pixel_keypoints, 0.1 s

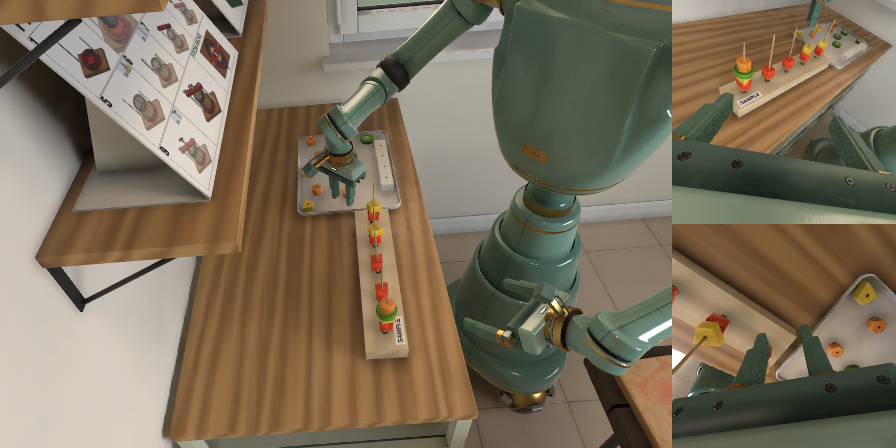R 17 -67 1205, 6 69 72, -77 -43 48, 36. L 279 144 874, -58 -13 81, 73 -52 44, 110. Camera 1719, -6 -69 -72

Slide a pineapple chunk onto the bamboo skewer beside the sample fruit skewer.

R500400510509464509497449510 L715648500
